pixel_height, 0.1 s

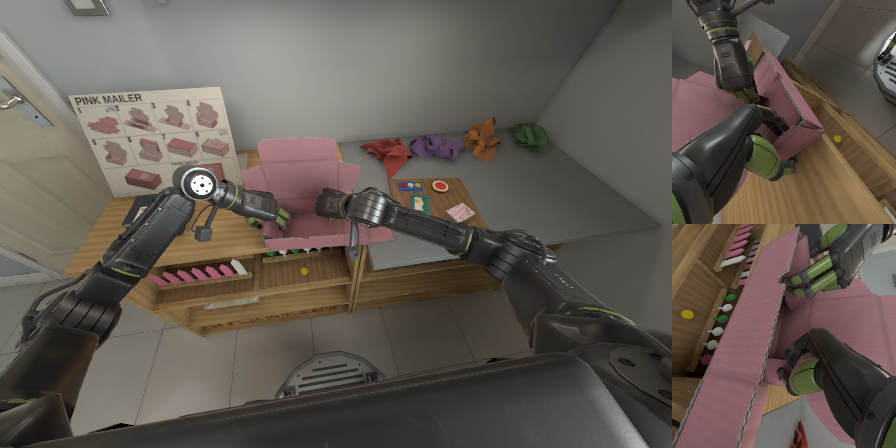R -8 501 441, 14 78 61, -97 -2 24, 0, tips 14 44 121, 20 57 124, 6 54 122, -10 43 56, -22 42 51. L -189 496 385, -7 96 26, -100 -5 -8, 45, tips 15 -21 124, 24 -81 125, 6 -81 125, -10 -40 63, -21 -39 57. Base. Head -8 52. Camera 542, 0 79 62, 100 0 0

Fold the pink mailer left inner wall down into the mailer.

R333214026497500498500t507531480i501482492m499486492r500500500l500500500 L269226040500500500493t500496500i500504500m500504500r500500501l500500500 B500500500
